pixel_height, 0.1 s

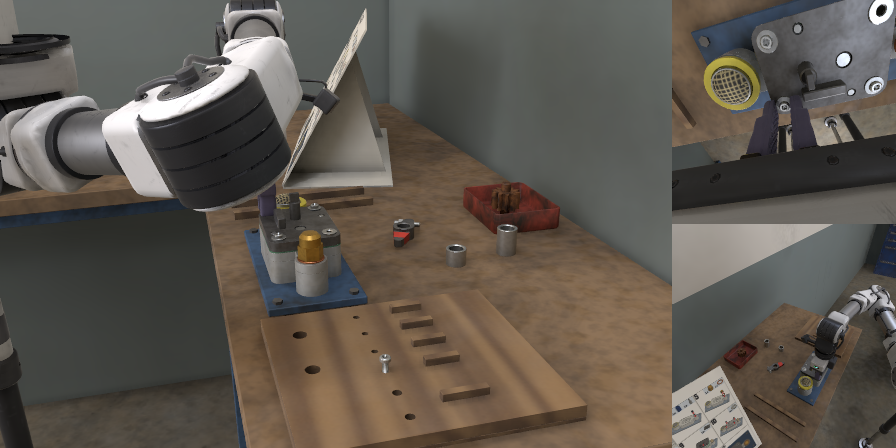R -100 305 873, 0 100 0, 21 0 -98, 15. Base. Camera 383, -1 36 93, 100 3 0

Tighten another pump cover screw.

R266203077500445500500 B500500500
